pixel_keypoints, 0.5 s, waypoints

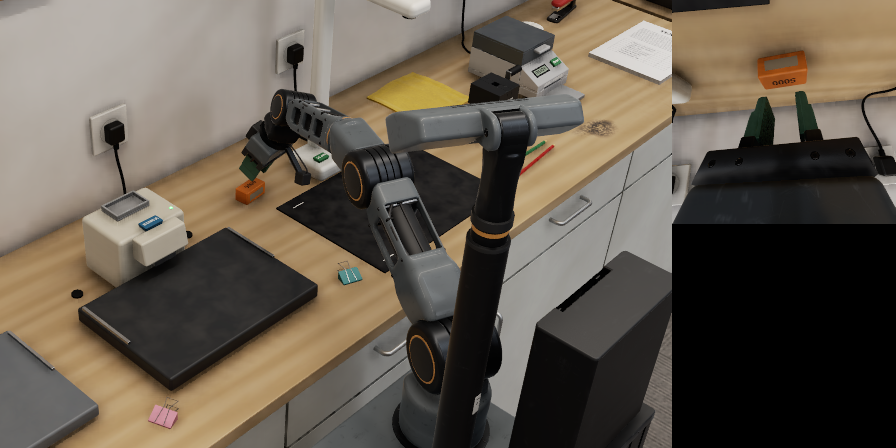R -164 -116 2141, -45 54 71, -56 46 -69, 29. Camera 1245, 6 -81 -58

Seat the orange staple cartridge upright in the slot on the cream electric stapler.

R443368503435404512402436494
